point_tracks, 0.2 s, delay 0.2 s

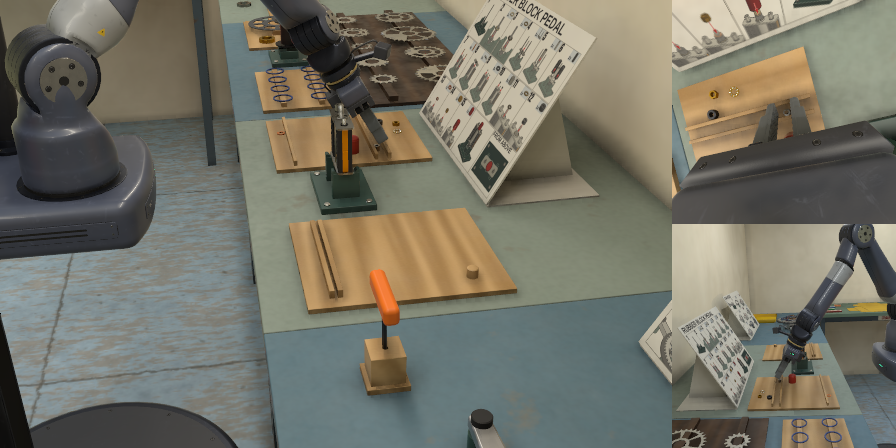R 77 -165 1497, 51 72 47, 15 47 -87, 20. Base. Camera 1456, -2 -88 -47
0: (344.1, 78.3, 1.441)
1: (375.3, 127.6, 1.515)
2: (379.7, 135.8, 1.480)
base: (0.000, 0.000, 0.000)

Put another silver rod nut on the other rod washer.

0: (344.6, 79.4, 1.441)
1: (375.8, 128.6, 1.515)
2: (380.2, 136.8, 1.480)
